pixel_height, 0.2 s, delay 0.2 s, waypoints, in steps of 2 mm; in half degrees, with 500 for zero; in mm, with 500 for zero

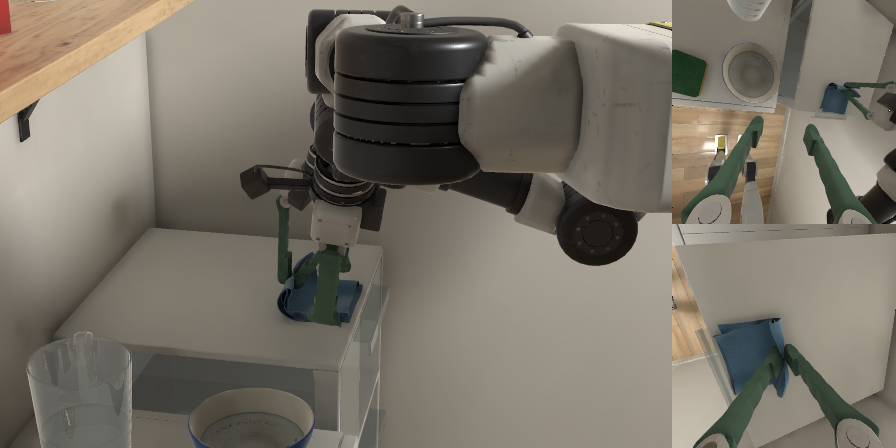R -55 659 1428, -28 96 5, -94 -29 17, 2. L -2 541 1145, -8 91 41, 16 -39 90, 64. Camera 1582, 0 38 93, 100 -1 0

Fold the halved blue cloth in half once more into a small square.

R257283452498500488511 L330284521500501500500
